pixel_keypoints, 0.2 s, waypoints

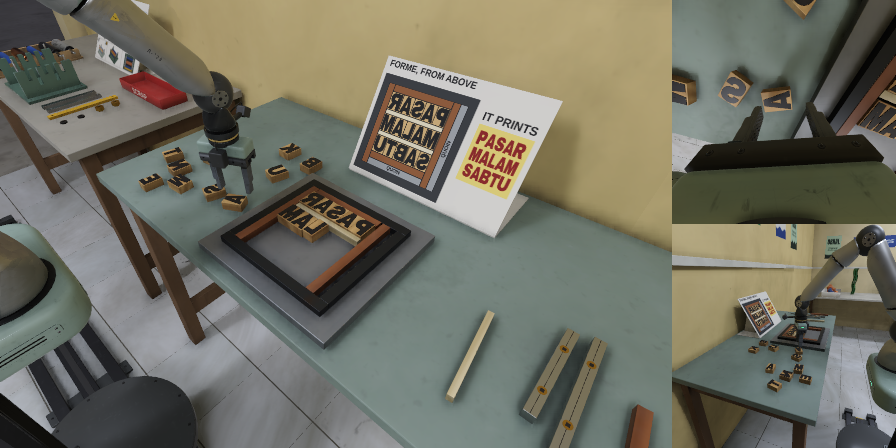R -234 -90 901, 1 73 68, 96 18 -21, 62. Base. Camera 587, -1 -75 -66

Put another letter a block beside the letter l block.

R386376515381440511413447512 B500500500
